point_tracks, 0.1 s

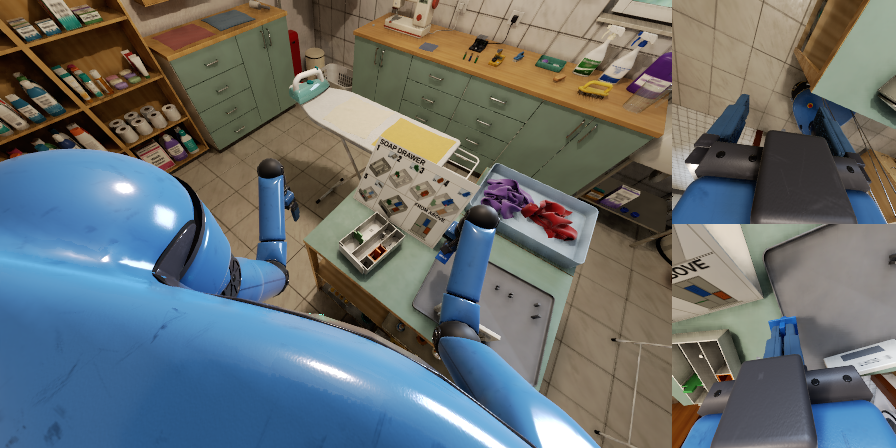R 406 84 795, 9 44 89, 72 59 -36, 7. L -198 -46 873, 0 52 86, 89 39 -23, 94. Base. Camera 861, 0 -52 -86
0: (463.8, 233.2, 0.688)
1: (446.1, 244.4, 0.800)
2: (453.0, 249.1, 0.790)
10: (277.3, 191.5, 0.770)
11: (296.6, 216.6, 0.860)
12: (272.0, 205.7, 0.886)
base: (0.000, 0.000, 0.000)

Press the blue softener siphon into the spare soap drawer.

0: (448.8, 227.0, 0.699)
1: (434.2, 239.5, 0.810)
2: (439.0, 242.9, 0.803)
10: (277.3, 191.5, 0.770)
11: (296.6, 216.6, 0.859)
12: (272.0, 205.7, 0.886)
